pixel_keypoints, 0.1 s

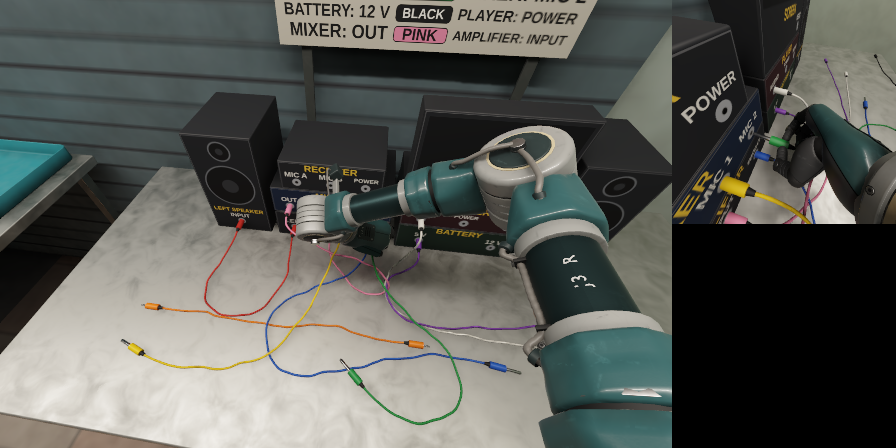R 86 26 722, 9 18 98, 99 13 -11, 2, tips 18 34 106, 18 57 107, 7 45 62, -10 43 56, -22 42 51. Base. Camera 651, 0 -67 -74

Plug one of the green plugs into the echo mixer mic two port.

R537500504532512503538514504t501506497i501494497m500500501r500499501l500500500 B500500500
